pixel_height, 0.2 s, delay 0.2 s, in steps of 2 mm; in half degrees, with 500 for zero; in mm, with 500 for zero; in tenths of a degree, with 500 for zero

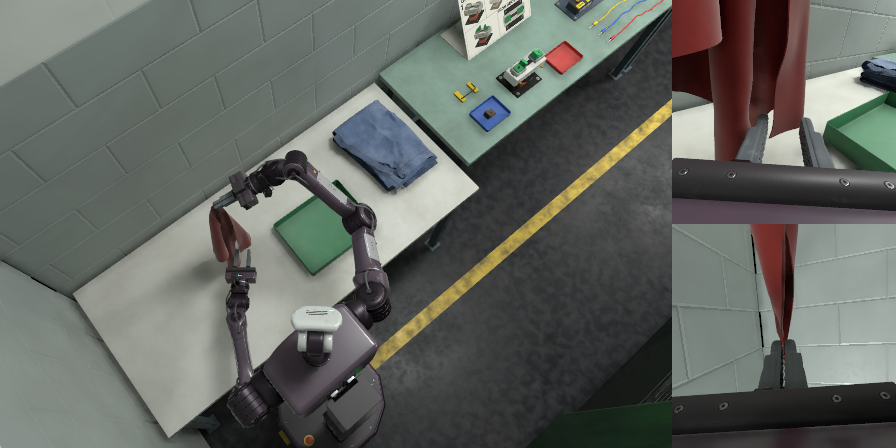R -357 1636 697, -87 30 -39, 41 0 -91, 2. L -337 2057 676, -1 17 98, 100 0 1, 33. Base. Camera 2206, 1 93 36, 100 -1 0

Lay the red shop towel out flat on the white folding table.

R217204285500500500499 L241250074500514500500 B500500500
